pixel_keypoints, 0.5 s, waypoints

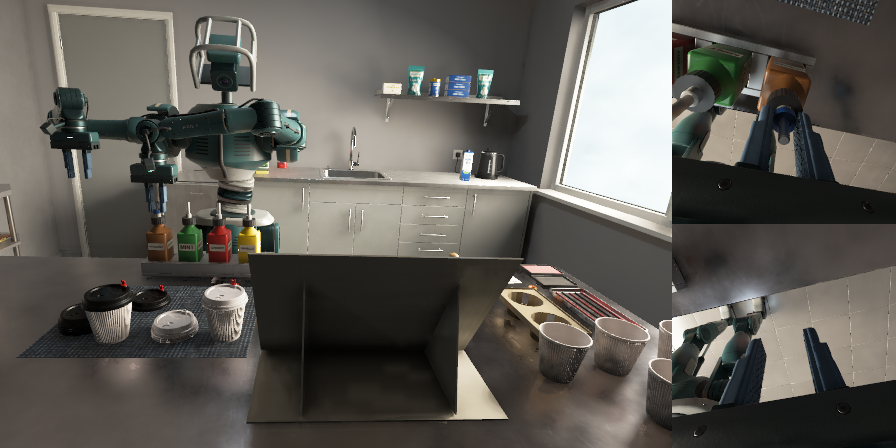R -748 -146 1140, -5 96 27, -100 -3 -8, 36. L -499 -45 1092, -5 96 27, -100 -3 -8, 20. Base. Camera 467, 5 -96 -27

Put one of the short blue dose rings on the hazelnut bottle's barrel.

R239362500 L319411500311474499332476500 B500500500
